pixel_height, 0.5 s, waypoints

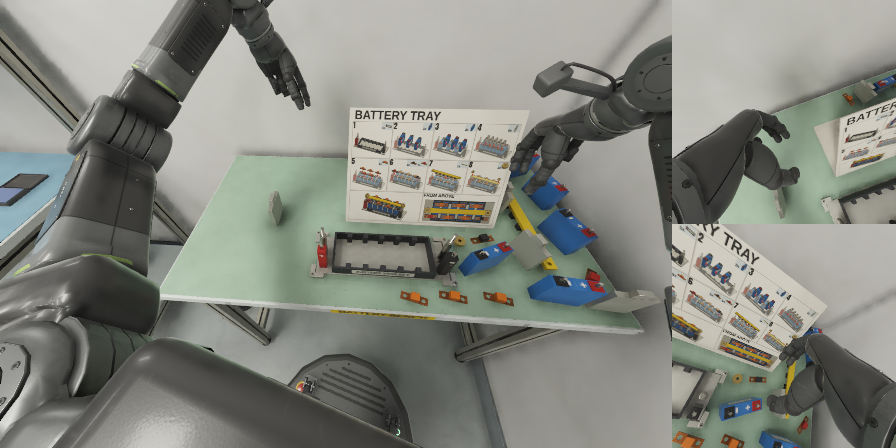R 349 285 331, -2 99 -11, 27 12 95, 57, tips 15 10 124, 24 82 126, 6 82 125, -10 40 66, -21 39 60. L -87 242 554, 34 87 -35, -3 -37 -93, 48, tips 15 -15 124, 24 -76 126, 6 -79 125, -10 -40 66, -21 -39 59. Base. Head 20 48. Camera 527, -2 79 61, 100 2 0

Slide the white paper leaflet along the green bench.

R574228185487494504491t500503500i499498499m500499499r500500500l500500501 L333136206486487464478t501484497i499511498m500513498r500500498l500500498 B500500500
